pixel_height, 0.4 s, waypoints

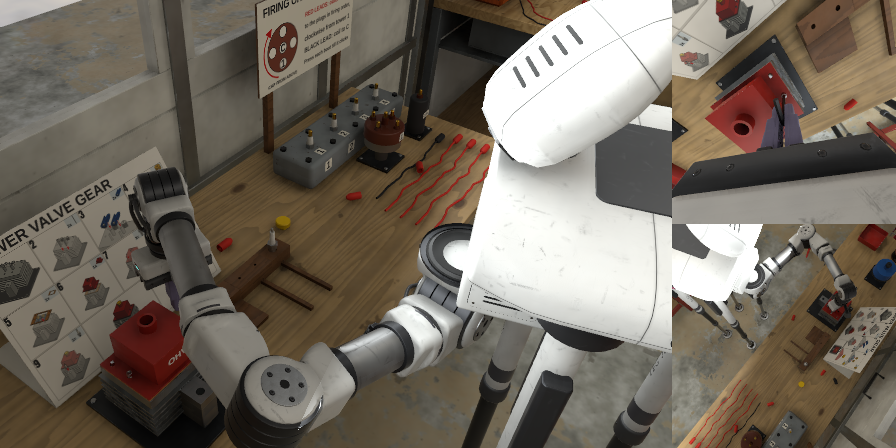R -220 767 696, 1 100 -1, 81 0 59, 4. Base. Camera 957, 3 64 76, 100 -5 0

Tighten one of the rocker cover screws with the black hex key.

R179299190501611500496 B500500500
